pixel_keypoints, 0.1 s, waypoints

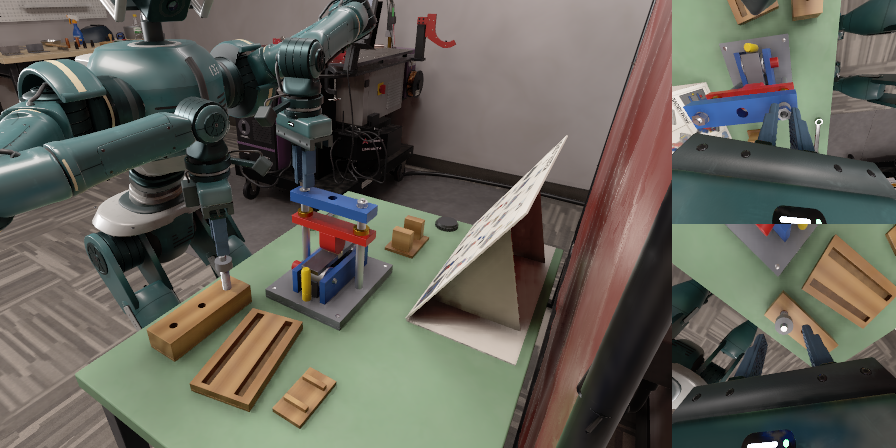R -201 27 724, -1 87 49, 38 46 -80, 50. L -58 -84 775, -1 87 49, -60 -39 69, 16. Base. Camera 522, 1 -87 -49

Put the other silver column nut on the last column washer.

R374426500381508500387537500 L466339504465432497470437511 B501500500
